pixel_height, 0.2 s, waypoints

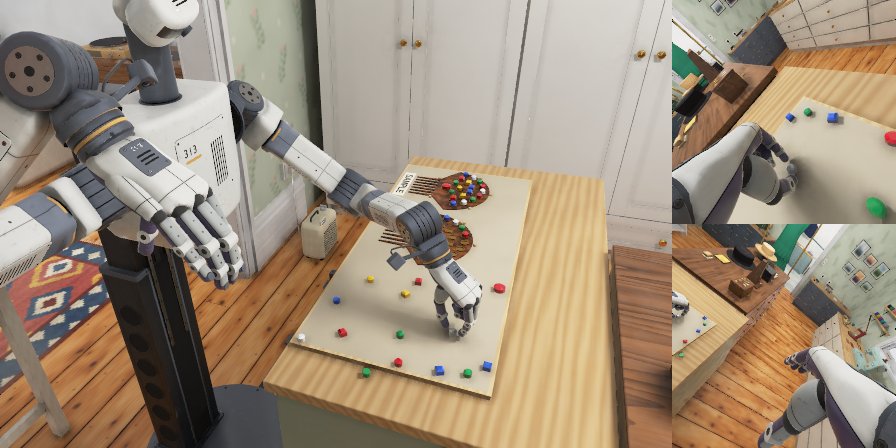R -174 317 469, 0 100 0, 92 0 -38, 96, tips 15 -12 123, 21 106 124, 4 106 125, -13 107 122, -28 104 102. L 208 725 787, 0 100 0, -74 0 67, 10, tips 15 -29 124, 15 -65 125, 6 -43 74, -10 -40 66, -22 -39 59. Base. Camera 759, -2 52 86, 100 4 0

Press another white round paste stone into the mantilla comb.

R187254442 L453328028500500500494t500496500i500505500m500500500r500500500l501500500 B500500500
